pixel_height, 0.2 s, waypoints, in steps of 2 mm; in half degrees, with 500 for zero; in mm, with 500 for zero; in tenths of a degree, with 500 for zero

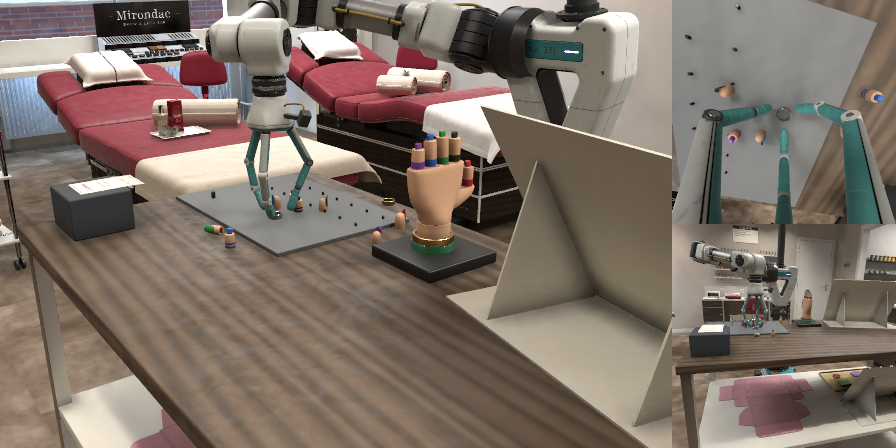R -117 395 1234, 0 100 0, -94 0 -33, 42, tips 0 -27 200, 24 14 199, -23 13 200. Base. Camera 1285, -1 33 94, 100 2 0

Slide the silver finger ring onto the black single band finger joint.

R275210441500500500501t500500500i500500500m500500500 B500500500
